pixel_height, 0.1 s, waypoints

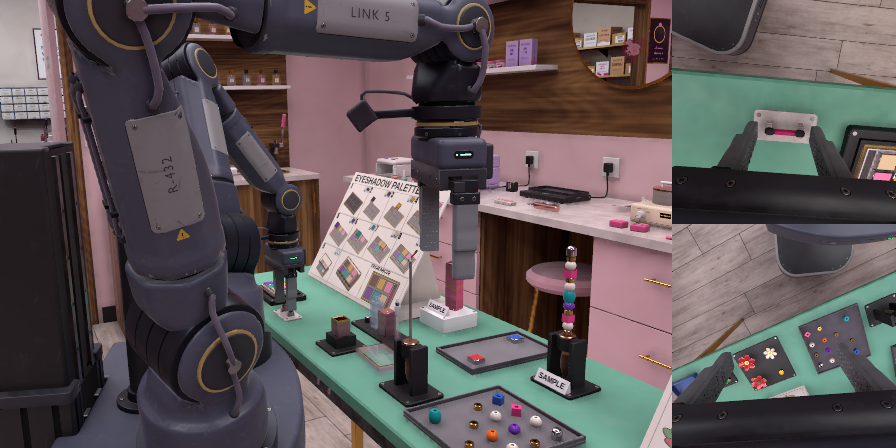R 110 158 640, 0 100 0, -12 0 99, 110. L -118 417 1289, 0 100 0, -45 0 89, 55. Base. Camera 451, 0 19 98, 100 2 0

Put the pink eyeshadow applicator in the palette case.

R443251293 L285303026500501500500 B501500500
